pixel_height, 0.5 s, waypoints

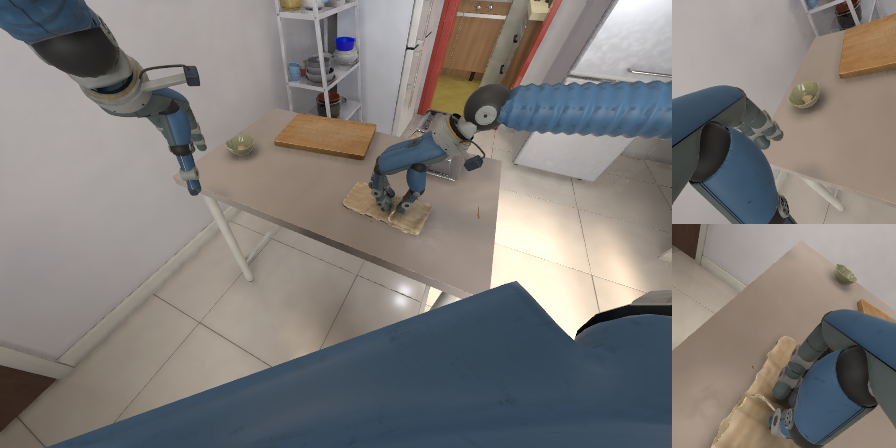R 165 494 517, 5 100 -2, -91 5 41, 16, tips 26 54 198, 37 96 200, 7 97 199, -22 96 194. L -347 355 521, 0 100 0, 32 0 -95, 154, tips 26 17 196, 37 -167 198, 7 -168 200, -22 -169 194. Camera 522, 0 75 67, 100 0 0

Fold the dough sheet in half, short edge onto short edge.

R393204027500500500484t502524493i500486496m500492498r500495500 L194162167500500500500
